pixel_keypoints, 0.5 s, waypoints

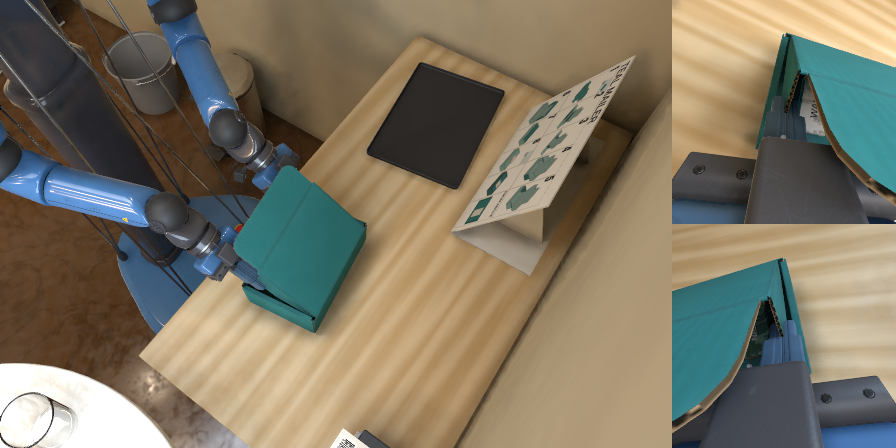R -150 113 1074, 69 60 41, -50 80 -33, 2. L -55 -53 1159, 69 60 41, -40 79 -47, 2. Base. Camera 1912, -4 -47 -88

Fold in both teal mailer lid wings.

R376530501429569504417599497 L431407500469474495477449505 B500500500
